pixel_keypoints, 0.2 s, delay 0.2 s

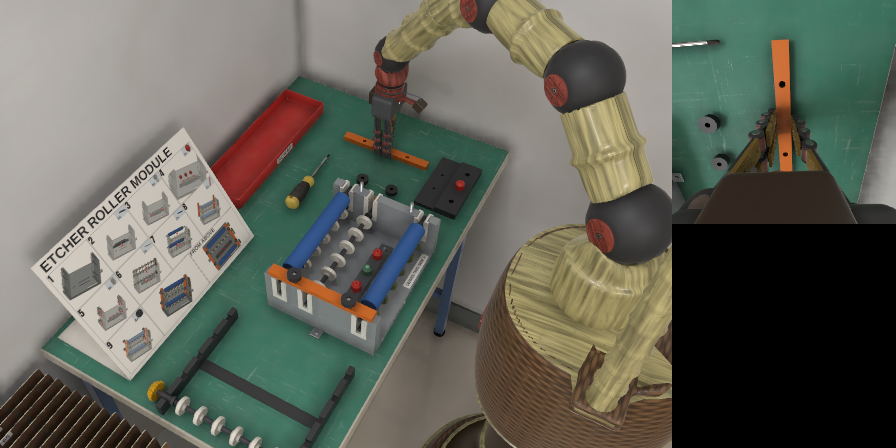R 124 -196 1773, -1 65 76, 49 -66 57, 21. Base. Camera 1232, 0 -65 -76

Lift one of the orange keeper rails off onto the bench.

R550328500542395497553372504 B500500500
